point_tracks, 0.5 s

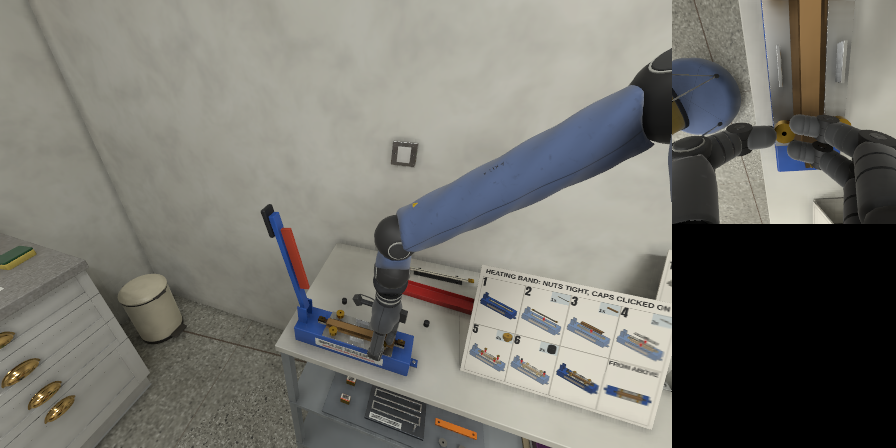R 123 324 760, 1 84 54, 46 -48 75, 12, tips 0 -20 158, 15 15 160, -15 15 160. Camera 767, 0 -84 -54
0: (384.9, 313.8, 0.695)
1: (378.9, 348.4, 0.748)
2: (382.9, 338.9, 0.772)
3: (0.000, -0.020, 0.158)
4: (0.015, 0.015, 0.160)
5: (-0.015, 0.015, 0.160)

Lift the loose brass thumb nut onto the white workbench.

0: (385.7, 309.7, 0.688)
1: (380.4, 343.2, 0.746)
2: (382.7, 337.2, 0.761)
3: (0.000, -0.013, 0.155)
4: (0.015, 0.009, 0.157)
5: (-0.015, 0.009, 0.157)
